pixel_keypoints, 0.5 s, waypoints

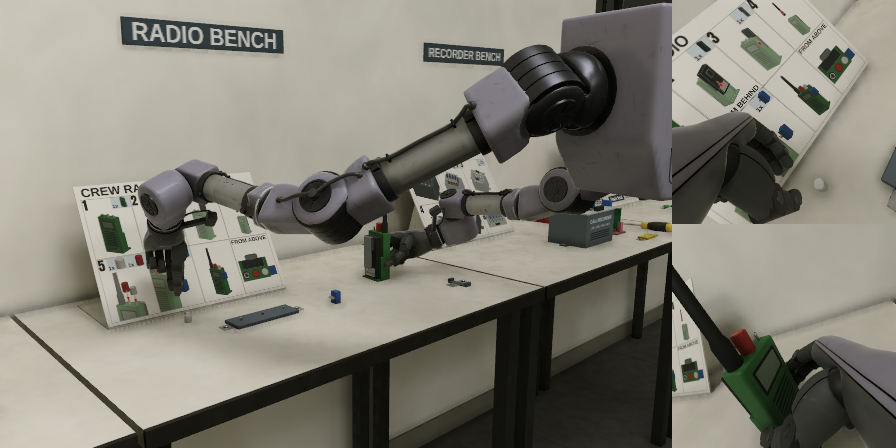R 109 91 1568, -70 59 -40, -59 -16 79, 54, tips 15 13 124, 24 82 125, 5 81 125, -12 43 55, -28 40 51. L -314 122 1242, 1 98 19, 28 18 -94, 25, tips 15 -27 124, 22 -67 125, 5 -67 125, -11 -40 66, -27 -38 59. Base. Camera 1229, -1 -98 -19

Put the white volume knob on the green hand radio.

R573510500550557503535550496t502534492i502485499m498482495r500500500l500500500 L347524509351617506349606510t500503500i500498500m500498500r500500500l500500499 B500500500
